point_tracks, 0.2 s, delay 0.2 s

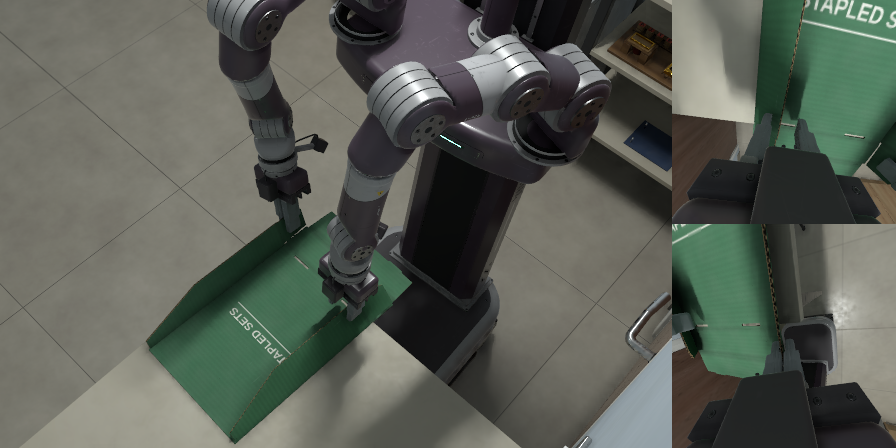R -86 -4 1550, 11 79 60, -72 -35 60, 7. L 16 140 1453, -4 55 84, -70 -61 37, 35. Base. Camera 2192, 5 -54 -84
0: (279.1, 167.7, 1.478)
1: (293.8, 223.6, 1.542)
2: (284.0, 218.6, 1.558)
10: (347.9, 268.3, 1.352)
11: (333.2, 292.6, 1.463)
12: (355.2, 313.0, 1.443)
base: (0.000, 0.000, 0.000)

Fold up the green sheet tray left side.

0: (279.0, 168.4, 1.477)
1: (293.6, 223.7, 1.543)
2: (284.8, 219.2, 1.557)
10: (347.3, 269.2, 1.356)
11: (332.6, 293.1, 1.466)
12: (354.0, 313.1, 1.447)
